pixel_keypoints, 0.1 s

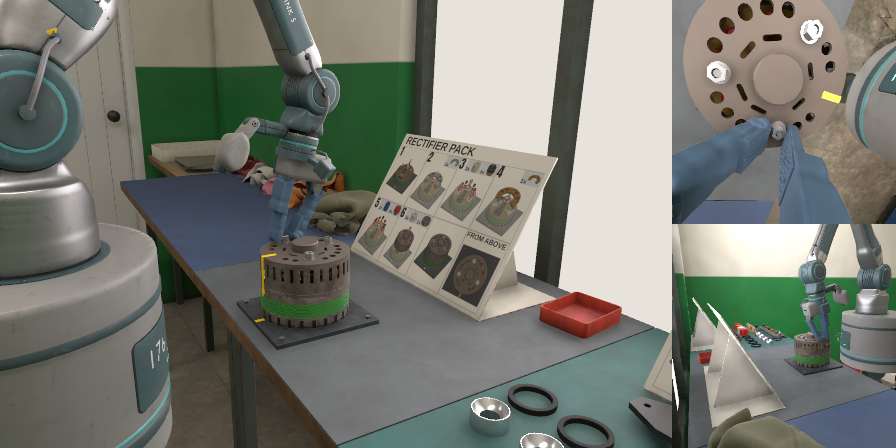R -99 18 917, -23 96 14, -83 -11 -55, 16. Camera 399, 0 -96 -27

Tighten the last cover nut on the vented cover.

R455413502450516500433514495
